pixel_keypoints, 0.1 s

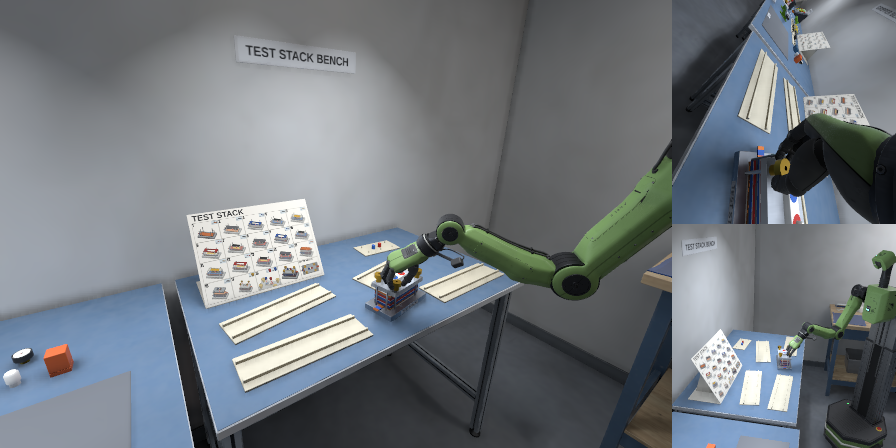R 177 171 885, -6 74 67, -99 4 -13, 21, tips 15 27 125, 24 63 126, 6 64 126, -10 41 66. Base. Camera 559, 1 -95 -32

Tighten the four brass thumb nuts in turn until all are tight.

R568545501563587499556587502t502521492i498492496m500492495r500500498 B500500500
